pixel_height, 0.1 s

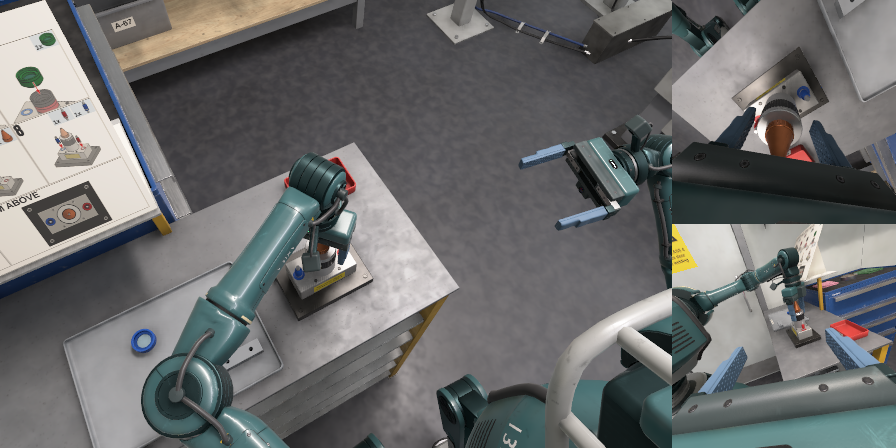R 346 631 403, -95 10 -29, -29 2 96, 110. L -17 731 346, -1 100 -1, -95 -1 31, 76. Base. Camera 845, 2 88 48, 100 -2 0

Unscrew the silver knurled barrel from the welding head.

R544191215 L317249110500500500500 B500500500
